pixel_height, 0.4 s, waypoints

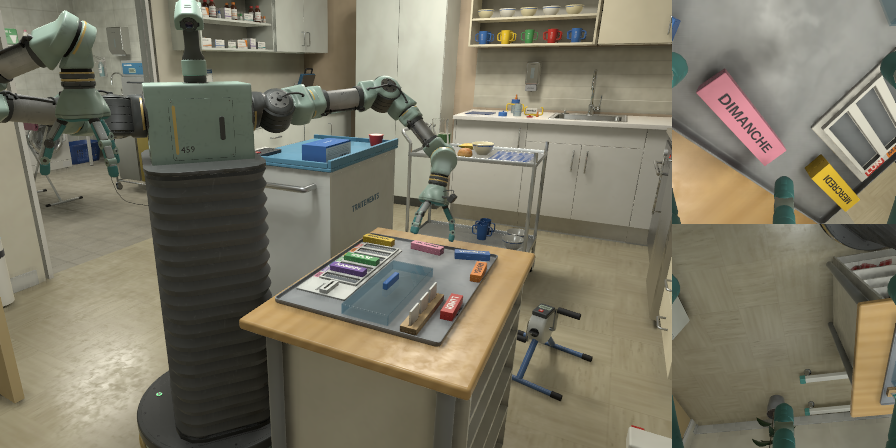R -488 192 967, 0 100 0, 93 0 37, 142, tips 0 -82 147, 71 41 147, -71 41 147. L 283 505 1453, -22 94 -28, -57 -35 -74, 138, tips 0 77 146, 66 -39 147, -67 -38 147. Base. Camera 584, 0 31 95, 100 0 0

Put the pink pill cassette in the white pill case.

R091164392500500500500 L422241044500500500495t500494500i497502500m504502500 B500500500
